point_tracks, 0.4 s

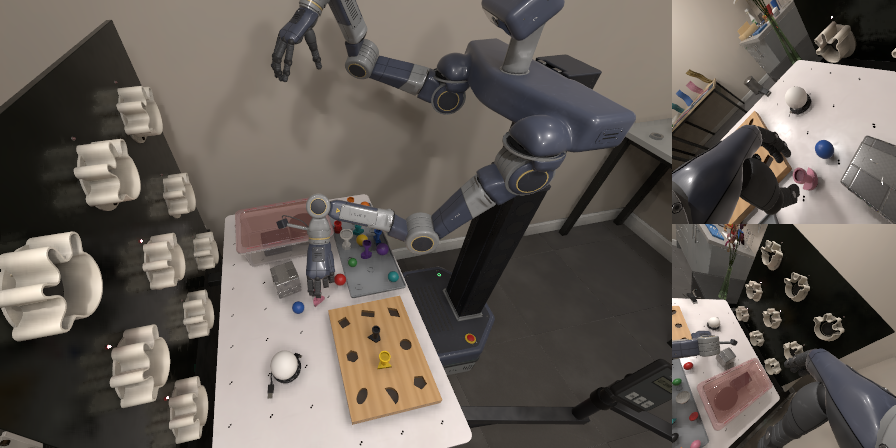R -92 -410 858, 3 71 70, -75 48 -45, 96, tips 15 -12 123, 21 106 124, 4 106 125, -13 107 122, -28 104 102. L -57 177 940, 4 71 70, 1 -70 71, 39, tips 15 -20 124, 24 -74 126, 7 -74 125, -10 -40 66, -22 -39 60. Base. Camera 881, -3 -71 -70
0: (295.2, 17.4, 0.774)
1: (317.5, 64.0, 0.884)
2: (282.7, 75.5, 0.832)
3: (0.015, -0.012, 0.123)
4: (0.021, 0.106, 0.124)
5: (0.004, 0.106, 0.125)
6: (-0.013, 0.107, 0.122)
7: (-0.028, 0.104, 0.102)
10: (312.1, 257.4, 0.856)
11: (316.2, 275.5, 0.960)
12: (315.1, 292.2, 0.919)
13: (0.015, -0.020, 0.124)
14: (0.024, -0.074, 0.126)
15: (0.007, -0.074, 0.125)
16: (-0.010, -0.040, 0.066)
17: (-0.022, -0.039, 0.060)
base: (0.000, 0.000, 0.000)

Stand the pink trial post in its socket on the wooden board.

0: (295.3, 17.4, 0.773)
1: (317.6, 64.0, 0.884)
2: (282.8, 75.6, 0.831)
10: (311.7, 258.8, 0.862)
11: (315.4, 276.6, 0.967)
12: (314.5, 293.1, 0.925)
13: (0.015, -0.021, 0.124)
15: (0.007, -0.073, 0.125)
17: (-0.021, -0.039, 0.060)
